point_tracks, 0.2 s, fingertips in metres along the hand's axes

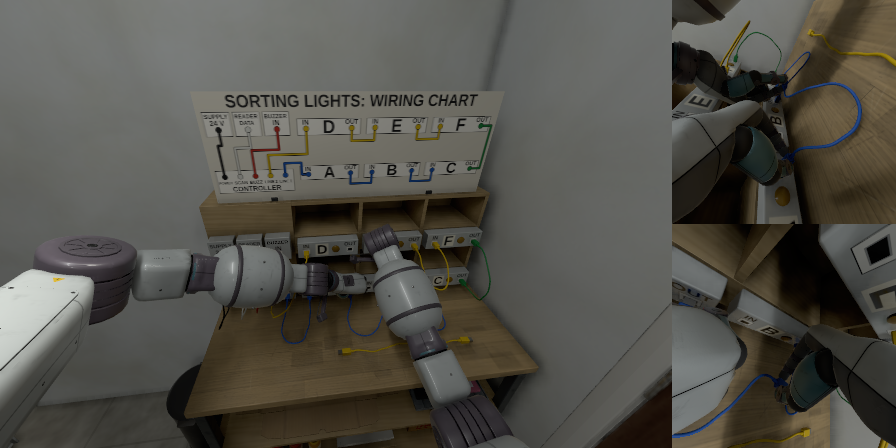R 217 247 835, 27 96 7, 38 -17 91, 4, tips 21 40 153, 24 72 155, 9 56 79. L 52 244 878, -2 44 90, -97 21 -12, 0, tips 22 -43 153, 25 -71 154, 9 -56 78. Base. Head 0 29. Camera 694, 0 -88 -48
0: (389.8, 262.4, 0.827)
1: (398.4, 297.5, 0.824)
2: (399.4, 294.4, 0.846)
3 thumb: (0.021, 0.040, 0.153)
4 index: (0.024, 0.072, 0.155)
5 middle: (0.009, 0.056, 0.079)
10: (352.1, 284.1, 0.771)
11: (346.8, 292.1, 0.877)
12: (352.2, 290.7, 0.880)
13 thumb: (0.022, -0.043, 0.153)
14 index: (0.025, -0.071, 0.154)
15 middle: (0.009, -0.056, 0.078)
base: (0.000, 0.000, 0.000)
head: (-0.001, 0.501)

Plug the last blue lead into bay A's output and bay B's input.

0: (389.7, 262.3, 0.827)
1: (398.4, 297.2, 0.826)
2: (399.3, 294.6, 0.844)
3 thumb: (0.022, 0.046, 0.151)
4 index: (0.025, 0.065, 0.153)
5 middle: (0.009, 0.056, 0.080)
10: (351.8, 283.9, 0.773)
11: (346.5, 291.9, 0.880)
12: (351.8, 290.5, 0.882)
13 thumb: (0.023, -0.055, 0.149)
14 index: (0.026, -0.059, 0.150)
